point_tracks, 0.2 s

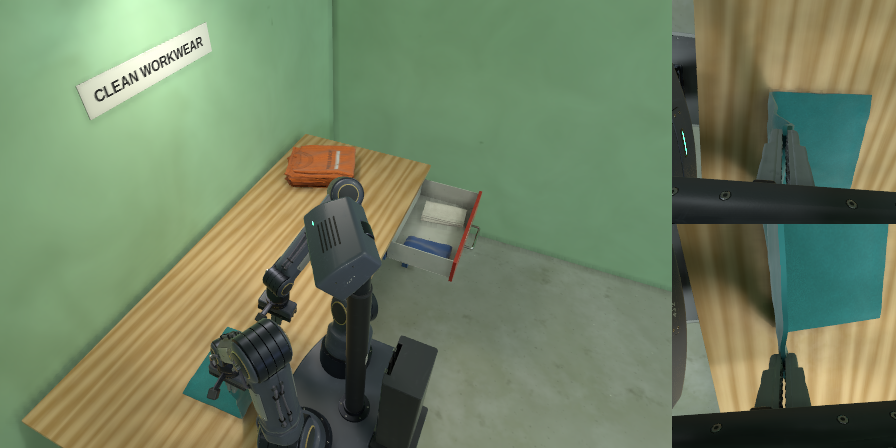R -189 315 1397, -12 69 72, -91 -36 20, 3. L -293 463 1239, -12 69 71, -91 -36 20, 4. Base. Camera 2184, -1 -73 -68
0: (276.6, 300.4, 1.311)
1: (279.0, 322.9, 1.394)
2: (272.8, 320.0, 1.399)
10: (229.7, 366.6, 1.153)
11: (228.4, 384.2, 1.241)
12: (235.6, 387.9, 1.236)
base: (0.000, 0.000, 0.000)

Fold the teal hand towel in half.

0: (265.8, 296.0, 1.329)
1: (272.4, 319.8, 1.409)
2: (266.9, 317.8, 1.414)
10: (218.2, 361.4, 1.170)
11: (221.7, 381.4, 1.255)
12: (229.4, 384.6, 1.248)
